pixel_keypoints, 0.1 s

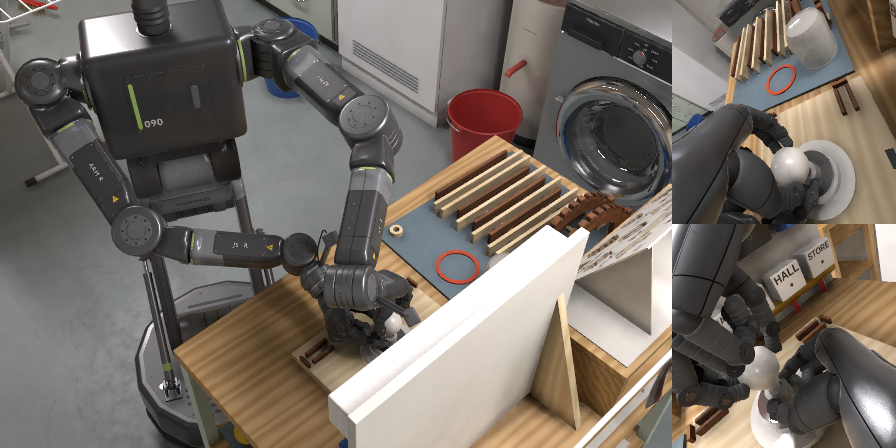R 91 205 1443, 89 41 21, -17 72 -67, 12, tips 15 29 124, 15 66 125, 7 45 63, -10 43 56, -22 42 50. L 98 174 1407, 2 69 73, -56 61 -56, 39, tips 15 -20 124, 23 -74 125, 6 -74 125, -10 -41 59, -21 -40 53. Base. Camera 2107, -2 -69 -72

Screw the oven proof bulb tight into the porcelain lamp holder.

R490626502548657499546669505t498519494i503478493m500500500r500500500l500500500 L556579501543649507564635494t501490498i499505499m500507498r500499498l500500499 B500500500
